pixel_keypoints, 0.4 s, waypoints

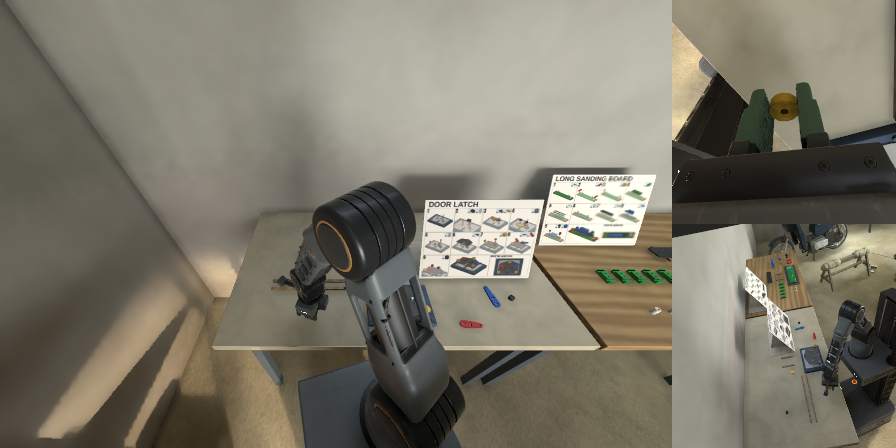R -71 269 707, 0 73 68, 29 -65 70, 25. Base. Camera 1615, 0 -73 -68

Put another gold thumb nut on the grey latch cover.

R498589495499625508498616484 B500500500
